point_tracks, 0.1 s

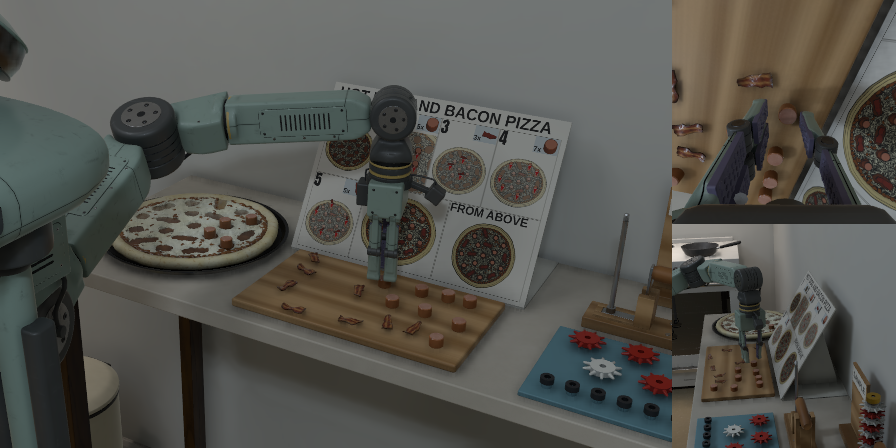R 76 62 1471, -3 91 41, 20 -40 90, 32. Camera 711, 3 -91 -41
0: (387.7, 191.4, 1.422)
1: (380.8, 269.6, 1.448)
2: (385.9, 255.2, 1.494)

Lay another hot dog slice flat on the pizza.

0: (388.2, 192.2, 1.422)
1: (381.9, 270.5, 1.447)
2: (387.0, 256.1, 1.494)
